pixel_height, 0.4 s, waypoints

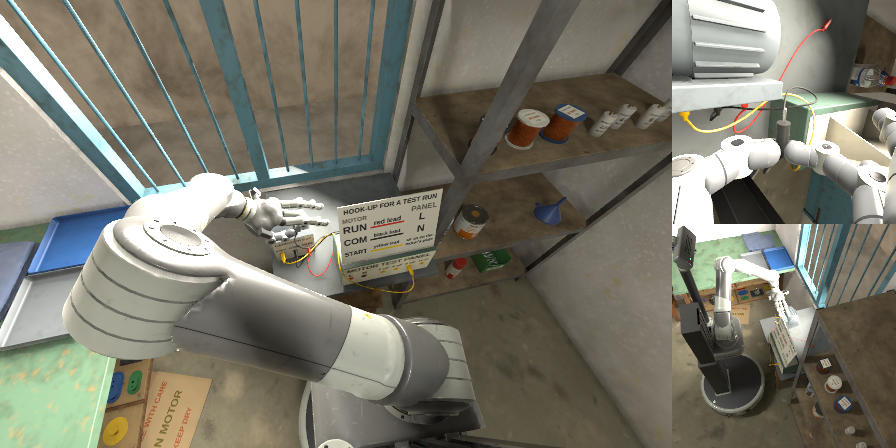R -116 676 457, 59 79 19, 75 -61 23, 3, tips 0 -16 157, 30 95 176, 0 10 160, -30 94 177. Base. Camera 870, 0 81 58, 100 0 0

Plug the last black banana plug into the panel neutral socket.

R303265178508497478497t500515491i500500500m500476483 B500500500
